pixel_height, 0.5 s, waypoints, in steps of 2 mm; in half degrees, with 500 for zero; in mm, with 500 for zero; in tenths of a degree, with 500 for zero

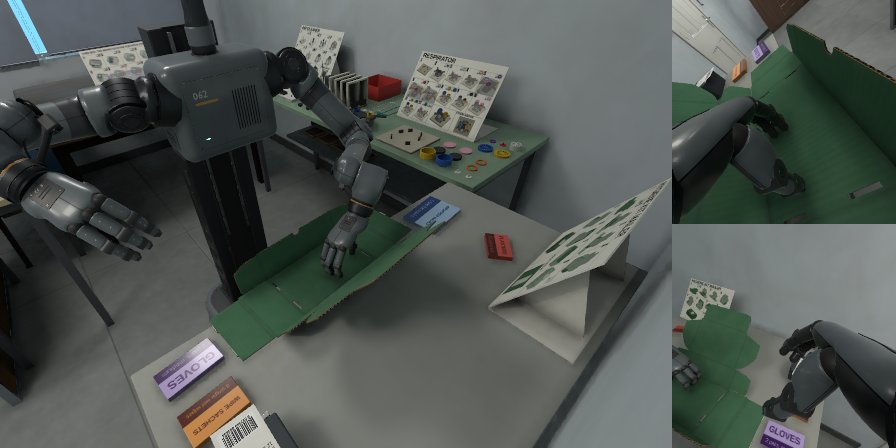R -326 335 425, 46 85 26, 73 -19 -65, 68, tips 16 4 124, 27 89 125, 6 89 125, -16 90 121. L -10 640 657, 2 100 0, 67 -1 75, 68, tips 17 -5 123, 27 -89 124, 6 -89 124, -16 -89 121. Base. Camera 1458, -2 62 78, 100 4 0

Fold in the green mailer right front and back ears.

R133228561501499501499t500500500i500500500r500500500 L341261403504501499502i500501500m500495503r500500500 B500500500
